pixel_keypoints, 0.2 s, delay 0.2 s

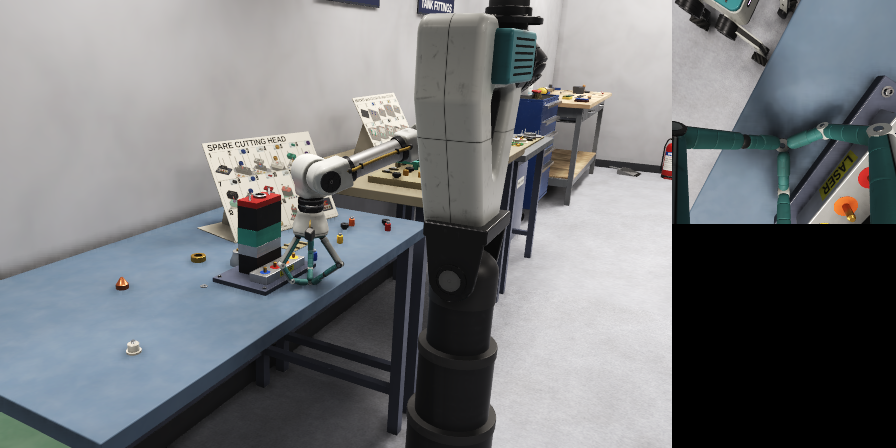R -63 162 1422, -3 96 29, -88 -16 46, 11, tips 0 -12 167, 10 5 168, -11 6 168. Base. Camera 548, 3 -96 -29

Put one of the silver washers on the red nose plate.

R473521497476593499469591496t500505497i492496495m508496495 B500500500
